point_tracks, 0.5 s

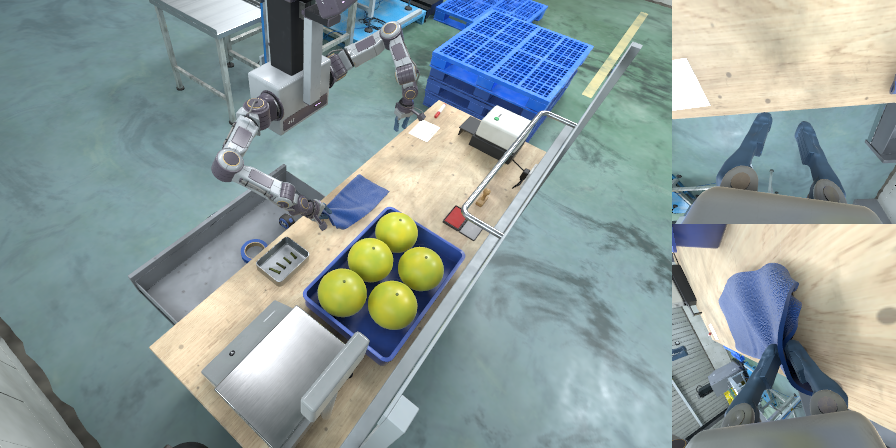R -35 -40 1467, 55 13 82, -50 84 20, 4. L 280 -423 1645, -7 62 78, -86 37 -37, 27. Base. Camera 2069, 7 -61 -79
0: (306.9, 207.4, 1.369)
1: (327.5, 209.9, 1.465)
2: (324.5, 215.2, 1.470)
10: (405.5, 101.6, 1.551)
11: (395.2, 127.0, 1.637)
12: (403.7, 124.1, 1.654)
base: (0.000, 0.000, 0.000)

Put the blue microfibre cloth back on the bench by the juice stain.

0: (309.4, 211.2, 1.370)
1: (325.6, 212.8, 1.476)
2: (322.9, 217.2, 1.479)
